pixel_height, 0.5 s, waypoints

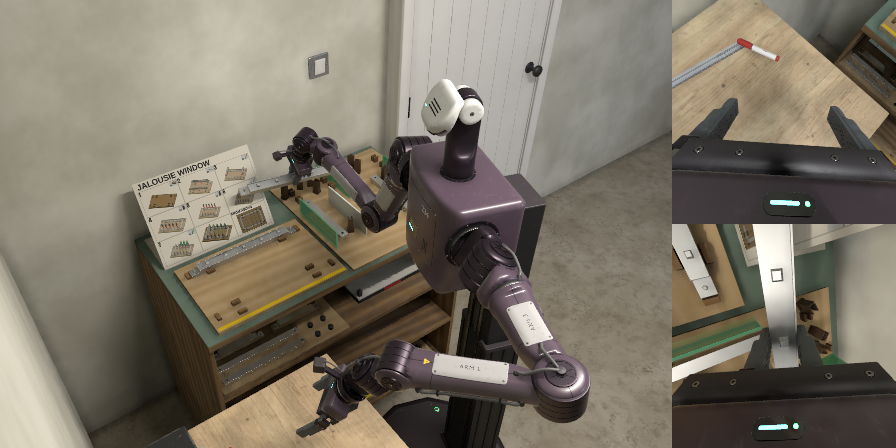R -172 1247 1799, -25 92 31, -41 -40 82, 30. L -76 1159 801, -62 77 17, 26 0 97, 110. Base. Camera 1425, -1 63 78, 100 2 0

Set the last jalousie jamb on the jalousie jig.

R276186190475561525470 L310407266500500500500 B500500500
